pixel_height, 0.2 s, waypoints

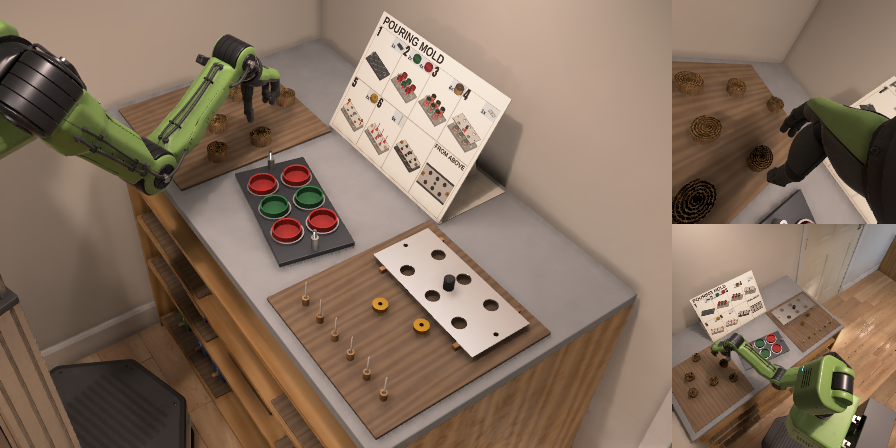R -161 1008 1427, 0 100 0, 45 0 90, 64, tips 15 7 125, 23 86 126, 6 86 125, -10 40 66. Base. Camera 1120, 1 69 72, 100 -1 0

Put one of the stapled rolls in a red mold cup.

R258104112500497500499t500500500i500500500m500500500r500500500 B500500499
